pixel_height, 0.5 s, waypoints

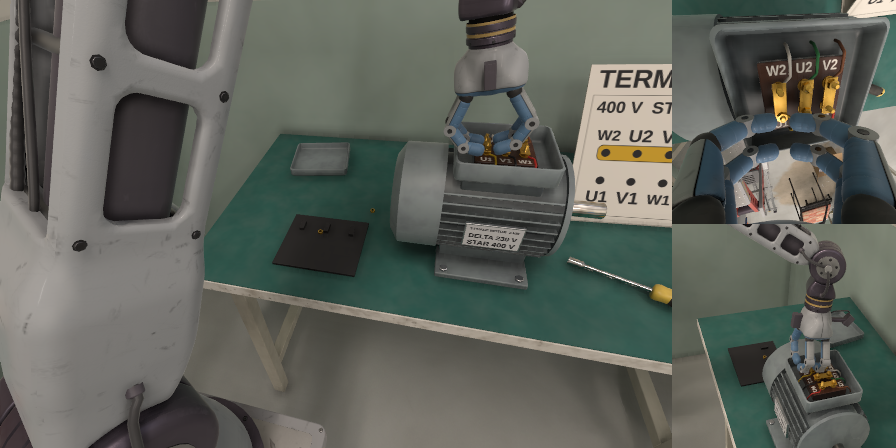R 212 302 473, 14 97 -19, 94 -19 -29, 11, tips 19 -14 131, 18 14 130, -18 14 131, -18 -14 131. Base. Camera 535, -5 68 73, 100 7 0

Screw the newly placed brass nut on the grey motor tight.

R498148233499391506499t500499500i500500500m500500500r500500500 B500500500
